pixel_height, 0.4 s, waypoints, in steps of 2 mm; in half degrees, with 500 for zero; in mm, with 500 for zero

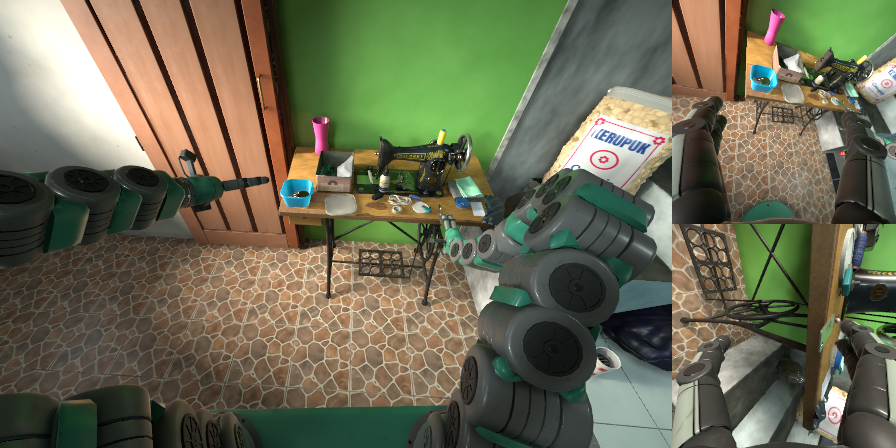R 409 765 701, 6 54 84, 4 -84 54, 122, tips 0 -70 146, 12 69 147, -12 69 147. L -238 405 528, 37 50 79, 91 -36 -20, 126, tips 0 75 145, 12 -74 147, -12 -74 147. Camera 1493, 0 71 70, 100 0 0

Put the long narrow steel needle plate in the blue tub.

R442230369509500499475t500513500i500485500m500486500 L237185544
